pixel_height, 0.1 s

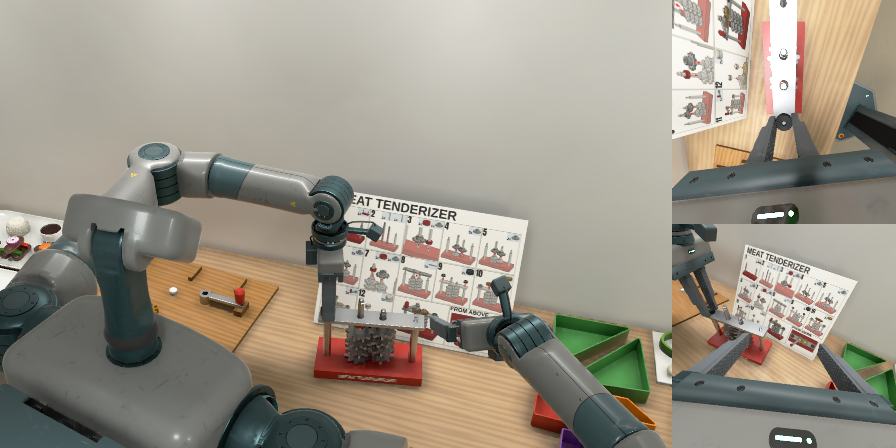R 270 941 1074, -14 54 83, 99 0 17, 128. L 10 1021 1189, 0 100 0, 5 0 -100, 28. Base. Camera 1169, 1 57 82, 100 -2 0

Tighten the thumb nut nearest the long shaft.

R470319228 L327308147500500500510 B500500500
